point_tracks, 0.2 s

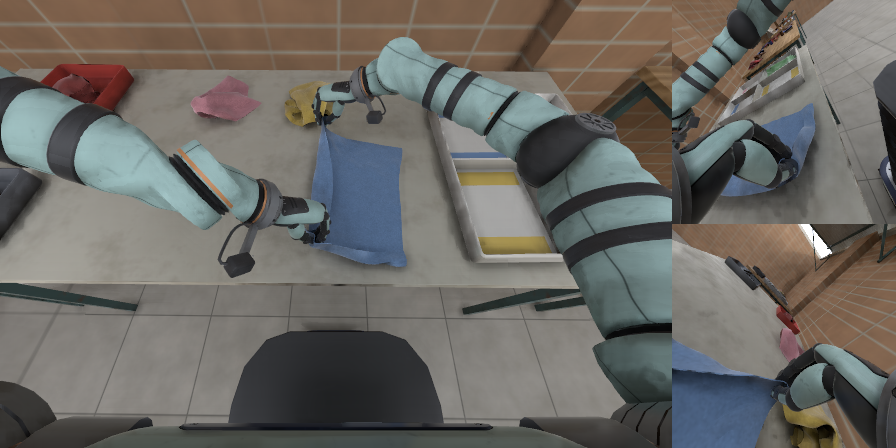R -31 -248 547, -29 35 89, -90 -40 -13, 0, tips 13 36 103, 17 46 105, 4 44 104. L -39 27 397, 6 55 83, -89 41 -21, 0, tips 12 -36 102, 18 -44 105, 4 -45 104. Base. Head 0 49. Camera 446, 0 -46 -89
0: (337.1, 74.2, 0.441)
1: (326.1, 122.5, 0.549)
2: (318.6, 118.7, 0.546)
3: (0.013, 0.036, 0.103)
4: (0.017, 0.046, 0.105)
5: (0.004, 0.044, 0.104)
10: (299.8, 193.0, 0.297)
11: (307.8, 240.9, 0.395)
12: (318.1, 236.1, 0.399)
13: (0.012, -0.036, 0.102)
14: (0.018, -0.044, 0.105)
15: (0.004, -0.045, 0.104)
base: (0.000, 0.000, 0.000)
head: (0.000, 0.849)

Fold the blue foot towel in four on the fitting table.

0: (331.6, 70.1, 0.435)
1: (322.4, 119.7, 0.544)
2: (314.9, 115.7, 0.541)
3: (0.015, 0.050, 0.097)
4: (0.017, 0.034, 0.100)
5: (0.004, 0.041, 0.103)
10: (294.4, 191.6, 0.291)
11: (303.1, 240.1, 0.389)
12: (313.8, 235.5, 0.393)
13: (0.015, -0.050, 0.097)
14: (0.017, -0.035, 0.101)
15: (0.004, -0.040, 0.102)
